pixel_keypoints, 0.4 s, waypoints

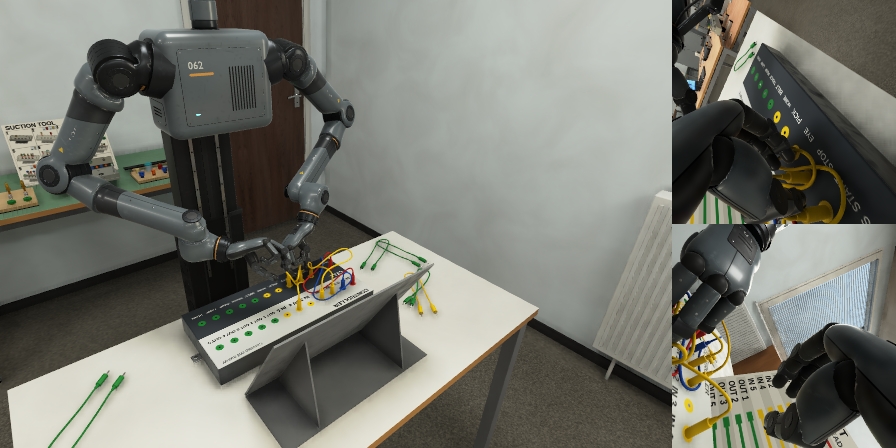R -145 120 1030, 68 73 5, 73 -68 4, 24, tips 17 27 123, 25 67 125, 6 67 125, -13 40 67. L -107 132 1186, 24 95 18, 79 -31 53, 29, tips 17 -24 124, 26 -69 125, 6 -72 125, -13 -40 67. Base. Camera 763, 2 -89 -46

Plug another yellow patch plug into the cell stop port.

R411517499438576500448562499t500500500i500500500r500500500 L449482490469535495452545491t499501500i500501500m500497501r500500500 B500500499
